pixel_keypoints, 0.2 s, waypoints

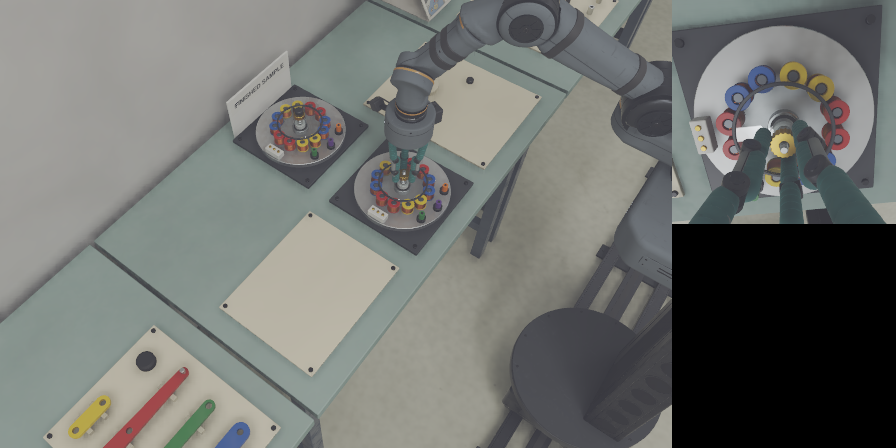R 152 -114 1391, 2 55 84, 2 -84 55, 26. Base. Camera 2035, -2 -55 -84

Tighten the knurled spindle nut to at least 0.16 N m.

R570371499567438498566408501
